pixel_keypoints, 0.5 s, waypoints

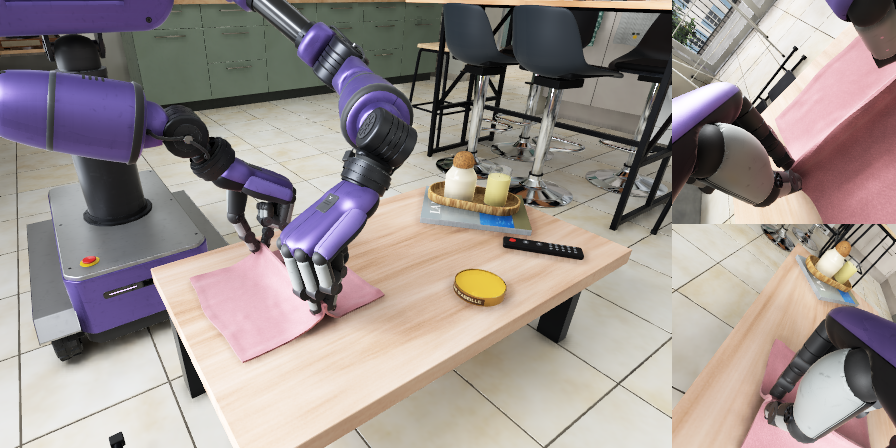R -170 40 1029, 1 88 48, 86 -25 45, 0, tips 26 54 216, 30 83 217, 11 78 110, -17 74 98, -38 73 90. L -31 152 826, 7 93 36, 85 -24 46, 0, tips 26 -63 219, 30 -90 220, 11 -79 109, -18 -75 98, -39 -74 89. Camera 584, 0 -88 -48

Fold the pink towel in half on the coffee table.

R436389468435464470444461470t501514497i502487495m500500500r500501499l501500500 L496451458504541461495545461t502477493i503520493m500500500r500500500l501501500
